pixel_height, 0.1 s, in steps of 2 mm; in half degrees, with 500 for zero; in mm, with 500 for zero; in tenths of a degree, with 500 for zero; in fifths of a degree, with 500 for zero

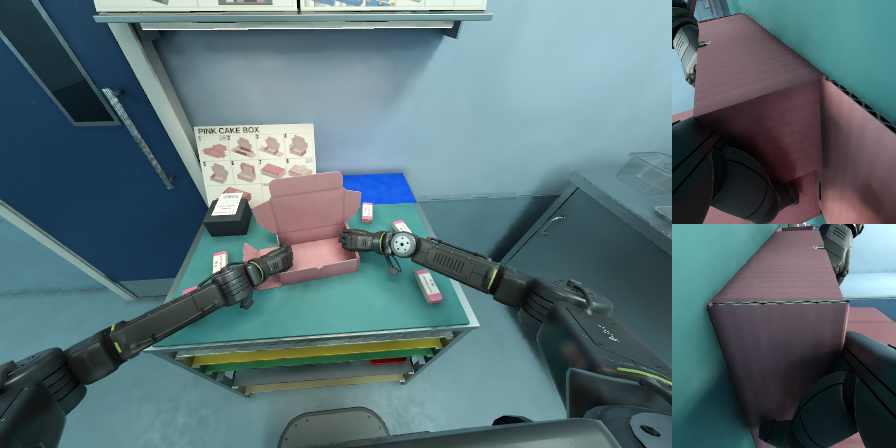R 38 555 455, -28 68 68, -96 -23 -17, 10, tips 11 24 105, 17 44 103, 3 47 104, -11 51 103, -22 54 93. L -164 553 405, -19 53 82, -98 -2 -22, 0, tips 9 -34 103, 17 -43 105, 5 -43 106, -11 -43 101, -23 -42 91. Base. Head -5 46. Camera 1452, 0 72 70, 100 0 0

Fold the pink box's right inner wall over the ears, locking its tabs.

R346244442505500501490t502515496i501499500m500499500r500492499l499490499 L281255446503501500500t510463476i499519489m499512493r501503499l500500500 B500500500 E499500
